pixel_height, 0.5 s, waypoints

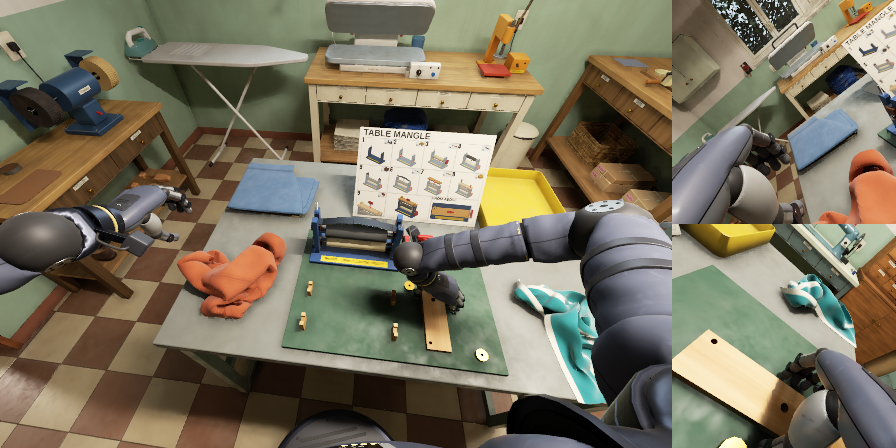R 265 681 325, 0 100 0, 99 0 -12, 74, tips 15 2 125, 21 91 125, 4 91 125, -12 92 122, -27 90 109. L -318 406 357, 5 94 34, -15 35 -93, 44, tips 15 -17 125, 21 -77 126, 4 -76 125, -12 -77 122, -27 -79 109. Base. Camera 708, 0 76 66, 100 0 0

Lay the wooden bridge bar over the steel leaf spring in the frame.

R432297027500500500466t500514500i500484500m500484500r500484500l499489500 L178221302t500500500i500500500m500500500r500499500l500500500 B500500500
